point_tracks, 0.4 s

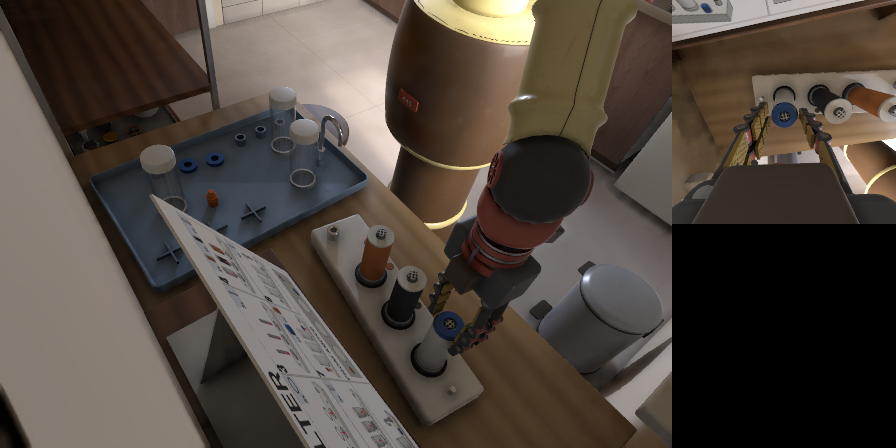R 160 134 615, -8 63 77, -48 -70 53, 50. Base. Camera 720, 8 -63 -77
0: (479.8, 272.6, 0.522)
1: (467.1, 341.5, 0.597)
2: (436.1, 300.1, 0.633)
base: (0.000, 0.000, 0.000)

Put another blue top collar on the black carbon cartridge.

0: (481.7, 261.9, 0.512)
1: (468.6, 333.4, 0.586)
2: (436.9, 291.8, 0.623)
